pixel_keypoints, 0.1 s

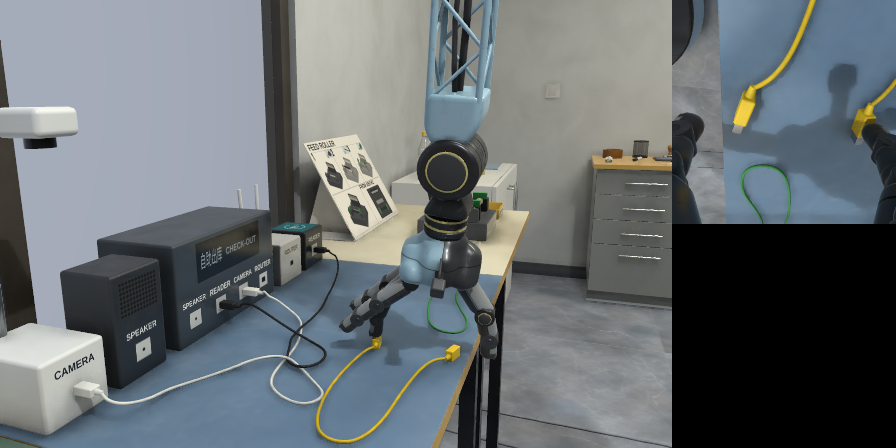R 145 170 886, -3 90 43, -97 -14 22, 149, tips 0 -87 176, 30 125 157, 0 85 178, -30 123 158. Camera 382, -1 -98 -21

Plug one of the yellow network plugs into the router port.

R604563499650679500543651499t500501500i500500499m500499500r500502498
